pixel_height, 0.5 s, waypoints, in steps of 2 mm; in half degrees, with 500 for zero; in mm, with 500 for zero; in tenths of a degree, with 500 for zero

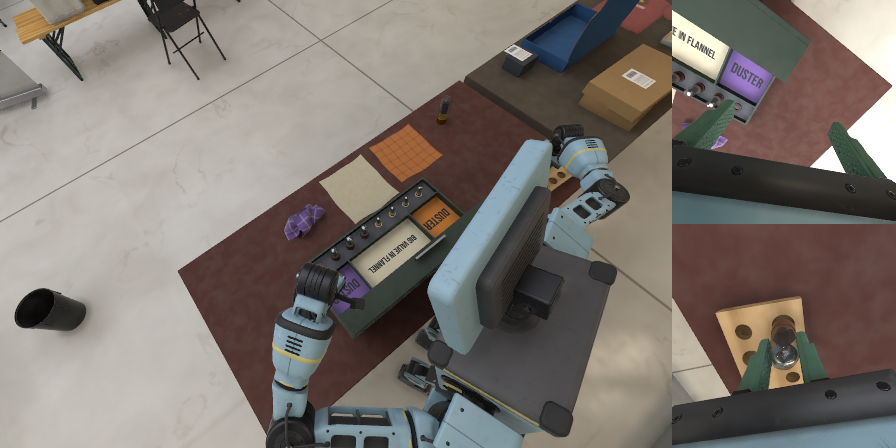R 755 1155 803, 0 100 1, -61 0 80, 29. L -92 835 185, 0 100 0, -54 0 -84, 110. Base. Camera 2036, -8 89 45, 100 9 0

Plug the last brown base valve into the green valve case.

R543154486499489500495 L328304601 B500500500
